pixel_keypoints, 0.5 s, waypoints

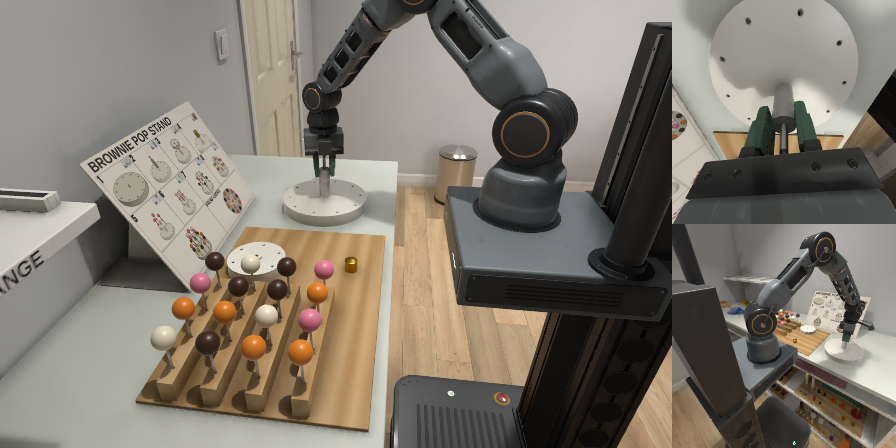R -30 -139 1097, 1 86 51, 100 -6 7, 27. Base. Camera 539, -1 -86 -50

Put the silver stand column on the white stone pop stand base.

R486351501485417509489420492 B500500500
